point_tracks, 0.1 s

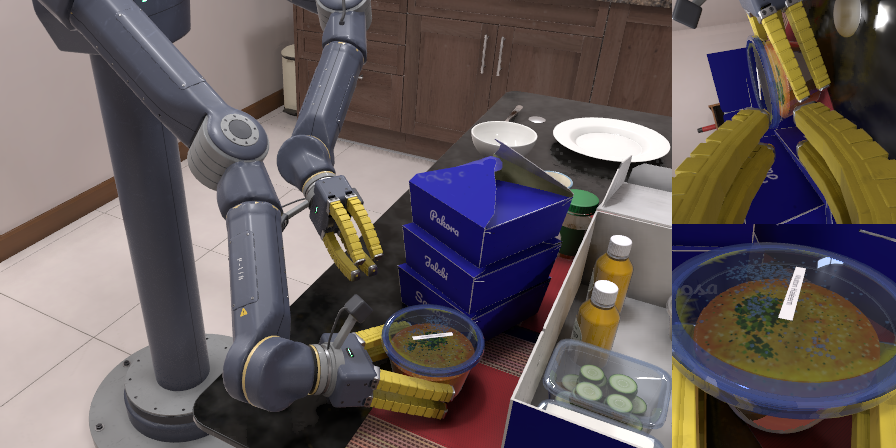R 128 200 891, 91 7 40, 32 49 -81, 104. L 46 64 973, 41 73 -54, -15 64 75, 17. Camera 660, 0 -86 -52
0: (348.8, 367.8, 0.842)
1: (408.1, 337.9, 0.941)
2: (446.8, 397.9, 0.841)
10: (332.8, 208.7, 1.038)
11: (362.9, 272.2, 0.987)
12: (367.3, 258.0, 0.959)

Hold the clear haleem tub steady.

0: (340.8, 363.9, 0.846)
1: (399.5, 335.1, 0.943)
2: (436.8, 388.9, 0.852)
10: (335.9, 215.4, 1.035)
11: (366.4, 279.1, 0.983)
12: (370.7, 265.8, 0.957)
